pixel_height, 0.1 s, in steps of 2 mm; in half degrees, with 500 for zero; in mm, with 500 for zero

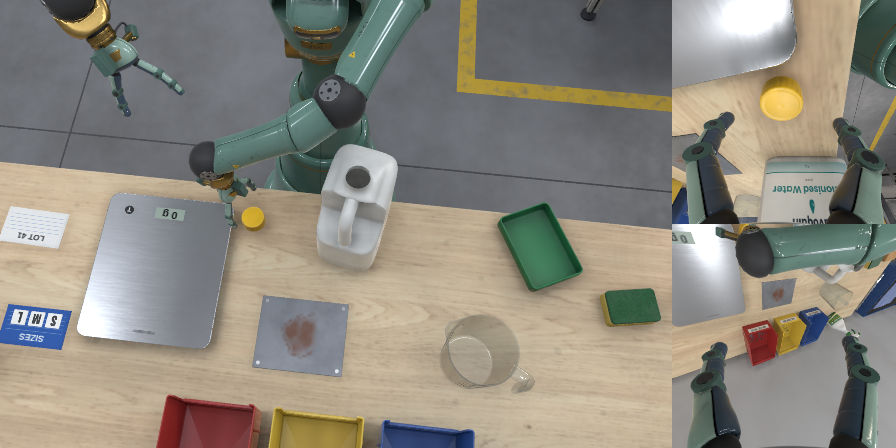R -266 737 470, 44 79 -42, 89 -45 9, 83, tips 0 -50 96, 0 49 97. L -182 1085 449, 22 97 -9, 38 0 93, 75, tips 0 43 97, 0 -43 97. Camera 2046, 0 94 35, 100 0 0

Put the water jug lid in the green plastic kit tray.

R150099655 L247211469500500500501t500500500i500500500
